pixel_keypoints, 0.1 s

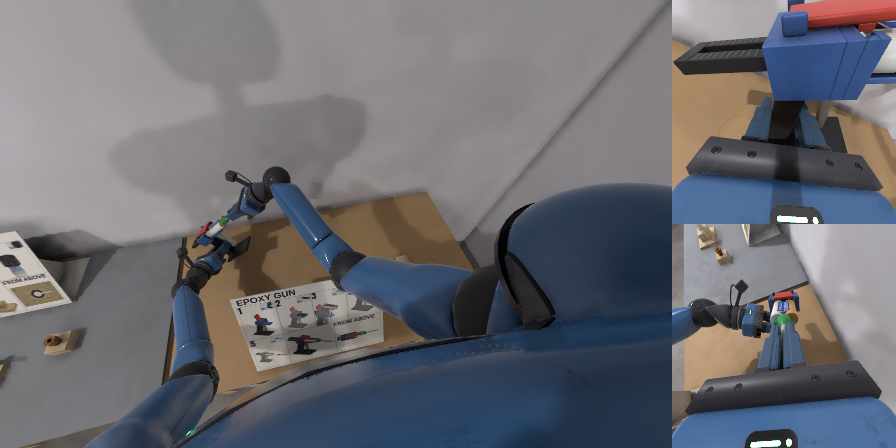R -334 -31 776, -76 40 50, -5 -81 58, 7. L -430 83 916, 11 -54 84, 91 -29 -30, 34. Base. Camera 903, 0 -57 -82

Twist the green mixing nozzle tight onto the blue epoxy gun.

R418460499395488502397482495 L369562499389529506384532494 B500500500
